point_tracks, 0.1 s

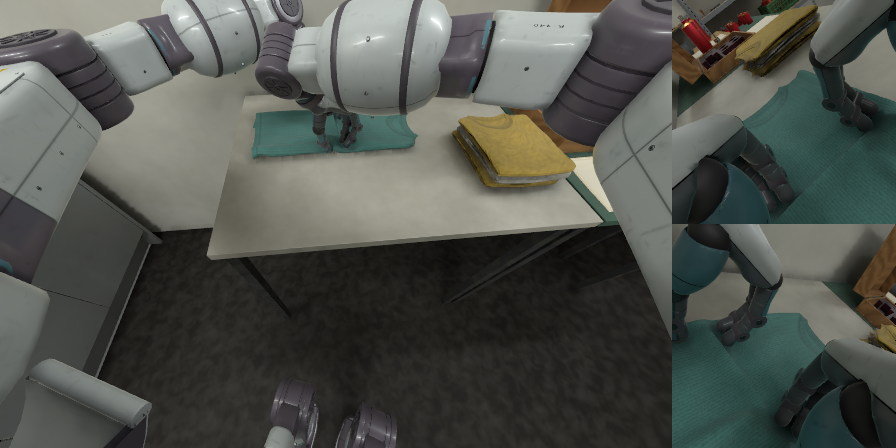R -1 -224 613, 2 54 84, 84 -47 28, 35, tips 22 30 153, 30 86 155, 6 84 154. L -16 -351 696, 1 54 84, -99 -10 8, 38, tips 21 -27 153, 30 -85 155, 6 -85 154. Base. Head 17 57. Camera 412, 0 -55 -84
0: (333.9, 96.8, 0.512)
1: (326.3, 144.9, 0.605)
2: (343.1, 137.6, 0.621)
3: (0.022, 0.030, 0.153)
4: (0.030, 0.086, 0.155)
5: (0.006, 0.084, 0.154)
10: (328.7, 66.3, 0.595)
11: (320.8, 109.4, 0.698)
12: (339.2, 110.6, 0.693)
13: (0.021, -0.027, 0.153)
14: (0.030, -0.085, 0.155)
15: (0.006, -0.085, 0.154)
base: (0.000, 0.000, 0.000)
head: (0.297, 0.992)

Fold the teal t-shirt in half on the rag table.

0: (334.0, 98.6, 0.517)
1: (327.5, 145.8, 0.610)
2: (341.7, 139.7, 0.624)
3: (0.022, 0.033, 0.153)
4: (0.030, 0.081, 0.155)
5: (0.006, 0.079, 0.154)
10: (328.6, 68.5, 0.600)
11: (321.9, 111.1, 0.703)
12: (337.7, 112.1, 0.699)
13: (0.021, -0.031, 0.153)
14: (0.030, -0.079, 0.155)
15: (0.006, -0.081, 0.154)
base: (0.000, 0.000, 0.001)
